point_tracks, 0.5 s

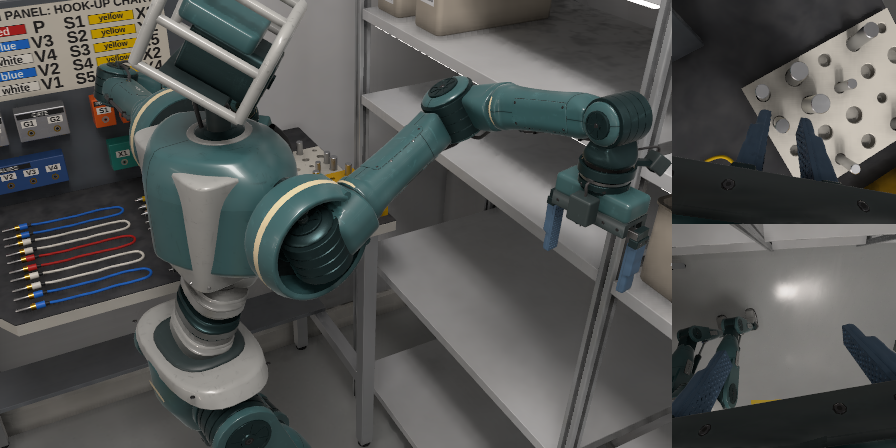R 341 50 976, 1 84 54, 59 43 -68, 110. L -209 -196 1908, 13 54 83, 96 14 -24, 27. Base. Camera 936, -1 -84 -54
0: (602.3, 182.4, 0.911)
1: (547.6, 238.2, 1.020)
2: (626.9, 282.8, 0.931)
10: (245.9, 119.3, 1.809)
11: (264.5, 150.2, 1.903)
12: (248.1, 148.2, 1.914)
base: (0.000, 0.000, 0.000)

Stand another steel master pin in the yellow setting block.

0: (602.1, 182.6, 0.912)
1: (547.4, 238.3, 1.021)
2: (626.6, 282.9, 0.932)
10: (247.5, 129.9, 1.825)
11: (265.9, 160.0, 1.919)
12: (249.6, 158.0, 1.930)
